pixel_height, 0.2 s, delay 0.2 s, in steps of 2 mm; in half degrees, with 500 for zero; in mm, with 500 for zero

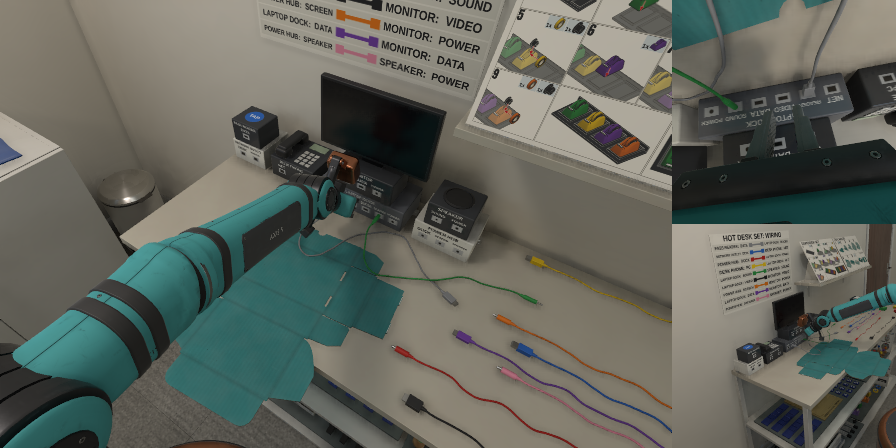R 38 661 692, 34 68 65, -88 0 47, 23. Camera 1555, 2 73 68, 100 -3 0

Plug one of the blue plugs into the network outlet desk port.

R373218450494476503502
